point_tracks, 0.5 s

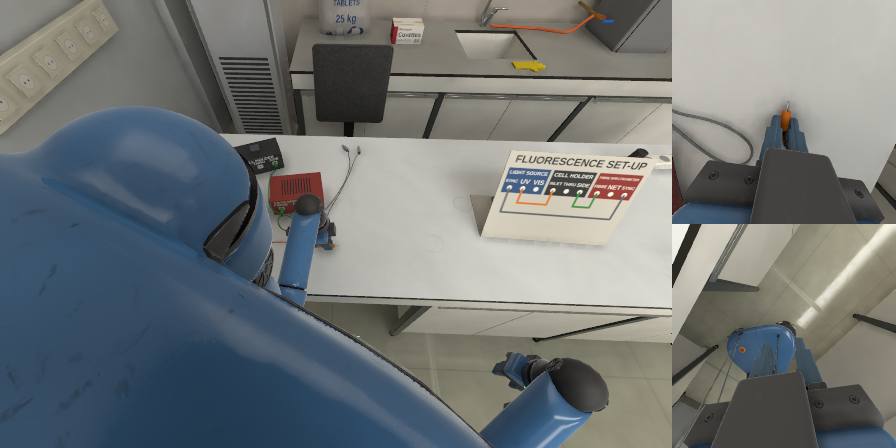R 414 368 619, 8 47 88, 75 56 -36, 31. L -27 71 877, 21 52 82, -1 85 -53, 11. Base. Head 42 58. Camera 794, 0 -53 -84
0: (536.1, 378.1, 0.513)
1: (495.4, 366.6, 0.628)
2: (516.0, 382.7, 0.610)
10: (317.8, 225.6, 0.778)
11: (326.9, 247.6, 0.869)
12: (327.2, 239.7, 0.885)
base: (0.000, 0.000, 0.000)
head: (0.732, 1.007)

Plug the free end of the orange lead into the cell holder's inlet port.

0: (536.1, 377.8, 0.513)
1: (495.4, 366.4, 0.628)
2: (516.1, 382.6, 0.610)
10: (309.6, 221.2, 0.749)
11: (320.4, 242.0, 0.844)
12: (319.9, 236.8, 0.855)
